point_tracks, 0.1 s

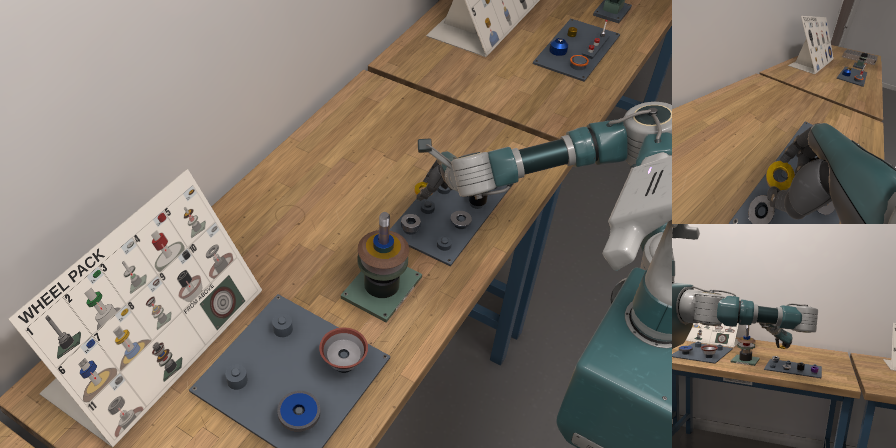R 188 -78 1641, -45 48 75, 33 -69 64, 20, tips 15 21 124, 15 69 125, 6 43 66, -10 41 59, -21 40 53. Base. Camera 1244, -2 -69 -73
0: (456.3, 155.0, 1.551)
1: (421.4, 192.4, 1.628)
2: (426.4, 179.8, 1.654)
3: (0.015, 0.021, 0.124)
4: (0.015, 0.069, 0.125)
5: (0.006, 0.043, 0.066)
6: (-0.010, 0.041, 0.059)
7: (-0.021, 0.040, 0.053)
base: (0.000, 0.000, 0.000)

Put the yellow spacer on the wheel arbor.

0: (451.7, 150.8, 1.506)
1: (417.0, 188.4, 1.585)
2: (419.6, 180.1, 1.602)
3: (0.016, 0.036, 0.121)
4: (0.016, 0.055, 0.121)
5: (0.006, 0.043, 0.064)
6: (-0.010, 0.042, 0.056)
